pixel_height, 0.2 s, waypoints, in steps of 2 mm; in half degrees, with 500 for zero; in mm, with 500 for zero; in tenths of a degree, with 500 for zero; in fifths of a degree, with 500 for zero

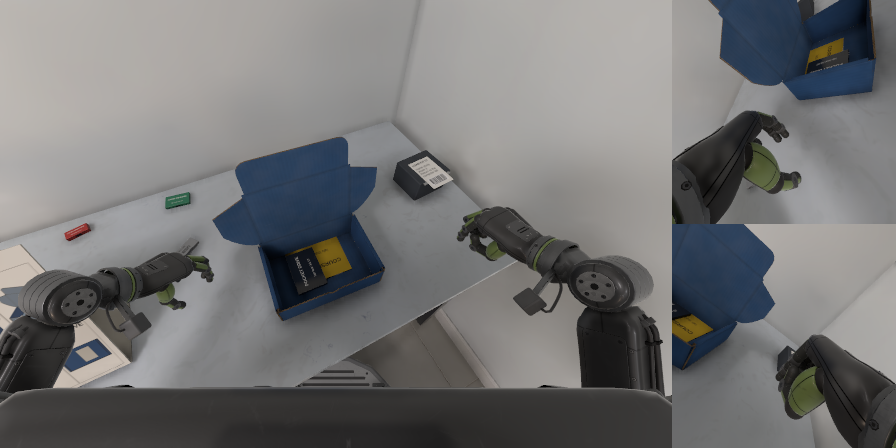R 263 455 283, -19 91 38, -42 -42 81, 0, tips 21 44 81, 17 48 124, 6 43 74, -10 40 66, -22 39 60. L -309 542 205, 0 100 0, -49 0 -87, 56, tips 15 -11 124, 24 -82 125, 7 -83 125, -10 -40 66, -22 -39 60. Base. Head 0 55. Camera 1417, 0 82 57, 100 0 0

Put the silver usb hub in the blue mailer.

R462237481500500500500t500500500i500500500m500500500r500499500l500499500 L188285435500481500501t500499500i500501500m500501500r499500500l500500499 B500500500
